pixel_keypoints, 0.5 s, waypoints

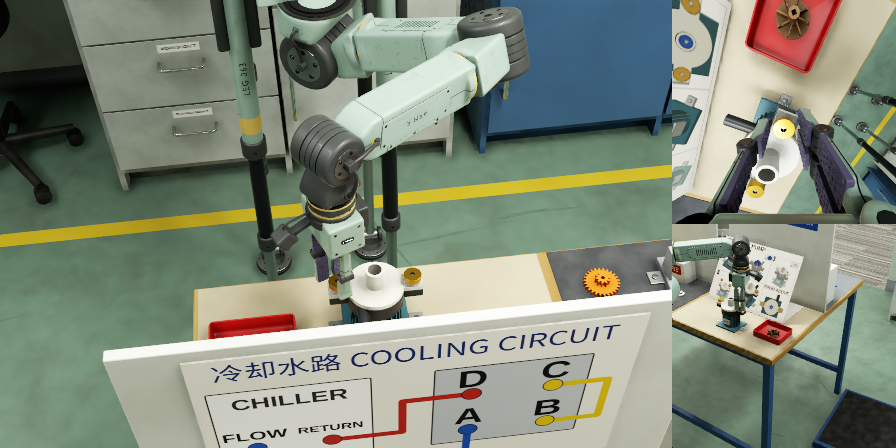R 2 76 1281, 5 67 74, -46 -64 62, 33. Camera 1115, -5 -68 -73

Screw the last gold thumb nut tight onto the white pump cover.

R497493500520578512483578488
